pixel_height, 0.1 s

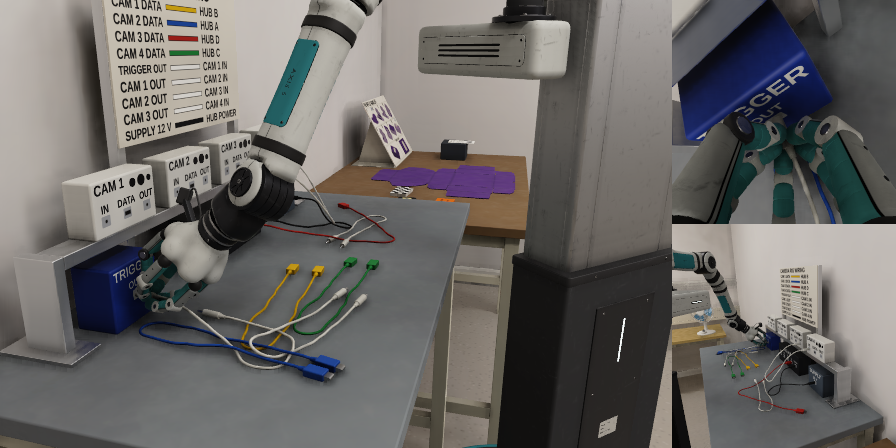R -279 350 811, -71 67 20, 64 74 -19, 13, tips 0 -10 143, 11 0 144, 10 14 148, -10 13 147, -11 0 144. Base. Camera 401, 0 29 96, 100 0 0

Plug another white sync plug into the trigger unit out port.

R154291051500500500498t500501499i500501499m499499499r501499499l500501499 B500500500
